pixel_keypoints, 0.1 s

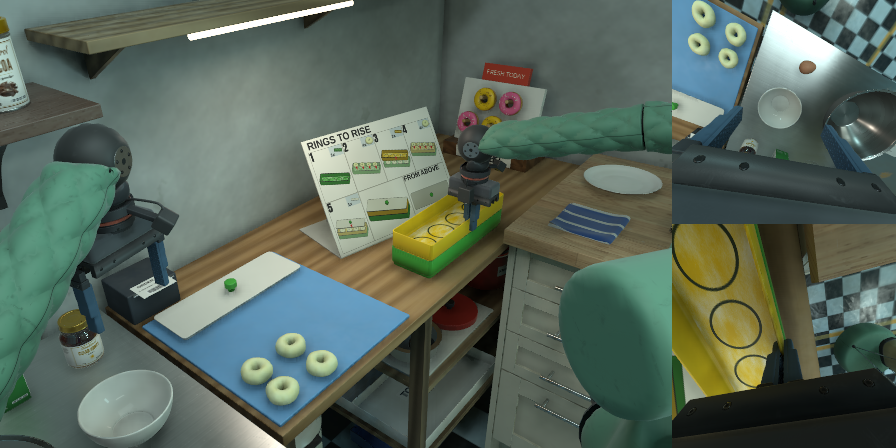R 329 1 1397, 4 88 48, 74 30 -60, 3. L -287 104 797, 4 88 48, -48 44 -76, 110. Base. Camera 759, -4 -88 -48

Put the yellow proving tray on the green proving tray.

R636434501625496504640503496 L275497501 B500500500
